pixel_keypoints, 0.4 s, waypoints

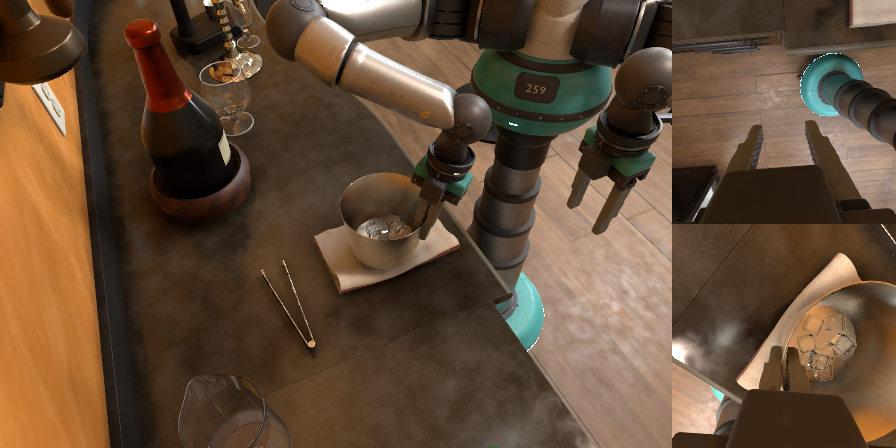R 145 11 863, -15 68 72, -83 -48 28, 5. L 369 -16 740, 8 64 77, -38 -70 61, 44. Camera 773, -8 -64 -77

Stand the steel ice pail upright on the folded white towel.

R605430500599520495568495505 L776390501734460501764504501
